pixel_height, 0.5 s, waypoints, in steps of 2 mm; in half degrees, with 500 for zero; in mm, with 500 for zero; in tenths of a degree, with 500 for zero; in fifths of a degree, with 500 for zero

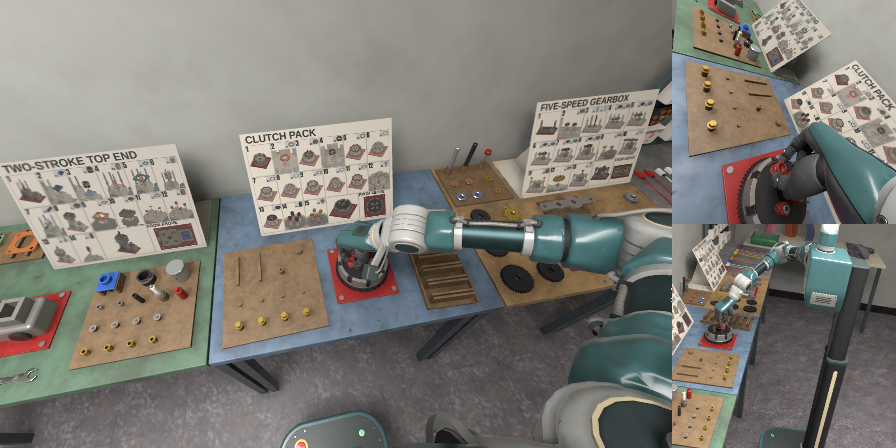R 35 607 346, 0 100 1, -82 -1 57, 5, tips 15 32 125, 16 60 126, 7 44 68, -10 41 60, -22 40 55. Base. Head -11 53. Camera 1529, 0 80 60, 100 0 0

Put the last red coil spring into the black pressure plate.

R358256458500501499495t501506499i501494498m500500500r500500500l501500501 B500500500
